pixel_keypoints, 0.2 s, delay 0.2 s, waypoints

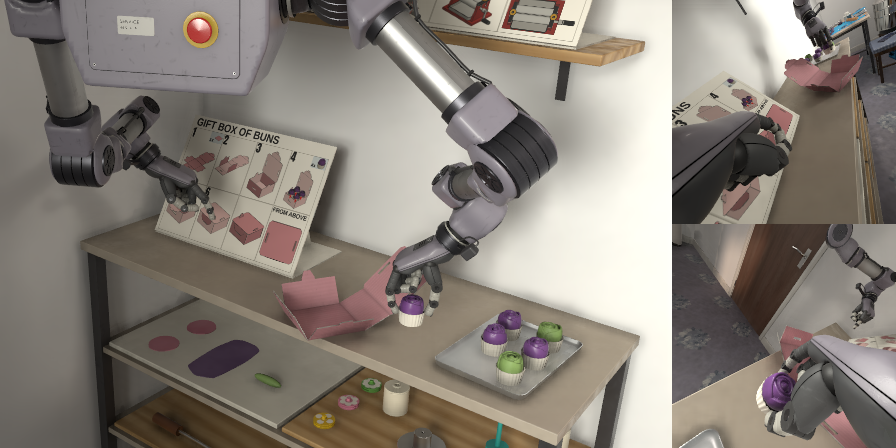R 136 150 1495, -5 93 36, -98 -12 17, 29, tips 15 15 124, 23 74 125, 5 44 69, -12 41 61, -27 39 55. L -331 -15 1783, 8 94 33, -100 9 -2, 0, tips 33 -78 95, 26 -110 121, 5 -40 63, -11 -38 58, -27 -36 55. Base. Camera 764, 4 -93 -36

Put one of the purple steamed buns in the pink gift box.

R528512530533602531514599529t500504499i499496499m500500501r500499501l500500500 L340409500t500499500i500500500m500500500r500501501l500500500 B500500500
